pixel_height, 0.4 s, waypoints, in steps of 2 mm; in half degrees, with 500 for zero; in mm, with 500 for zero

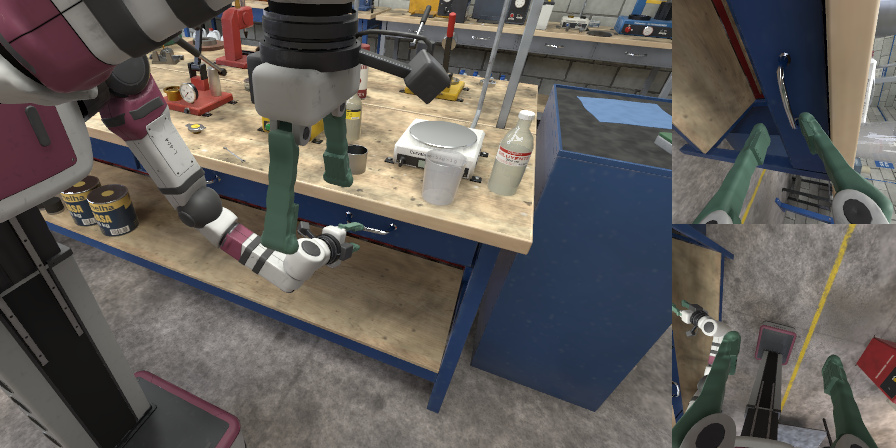R -16 185 283, 0 100 0, -41 0 -91, 100. L 63 584 737, 54 34 77, 14 -94 31, 38. Camera 1379, 2 59 80, 100 -3 0

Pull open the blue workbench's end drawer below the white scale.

R312201597500500500500 L364228387500500500500
